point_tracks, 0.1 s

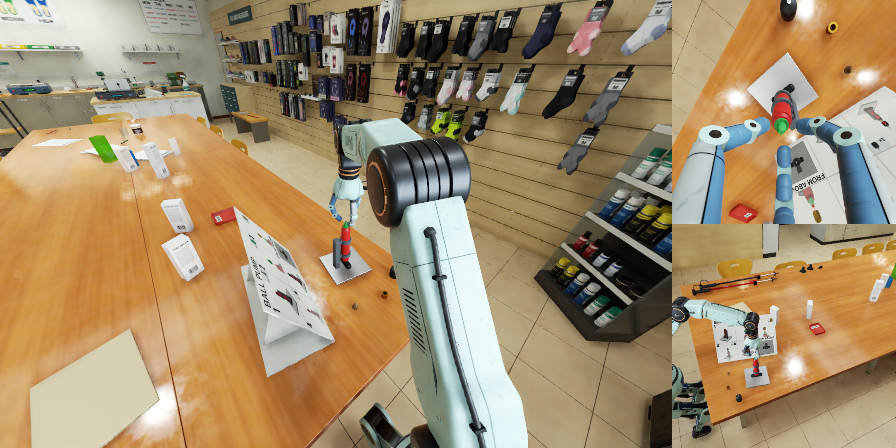R 37 -19 735, 0 80 60, -65 45 -61, 34, tips 0 -27 146, 21 12 146, -21 12 146. Base. Camera 650, 0 -80 -59
0: (347.3, 184.0, 0.663)
1: (351.2, 213.6, 0.751)
2: (340.9, 220.8, 0.719)
3: (0.000, -0.027, 0.146)
4: (0.021, 0.012, 0.146)
5: (-0.021, 0.012, 0.146)
base: (0.000, 0.000, 0.000)

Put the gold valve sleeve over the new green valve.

0: (354.6, 180.4, 0.633)
1: (358.1, 211.6, 0.722)
2: (347.1, 219.4, 0.687)
3: (0.000, -0.027, 0.147)
4: (0.024, 0.014, 0.146)
5: (-0.023, 0.013, 0.146)
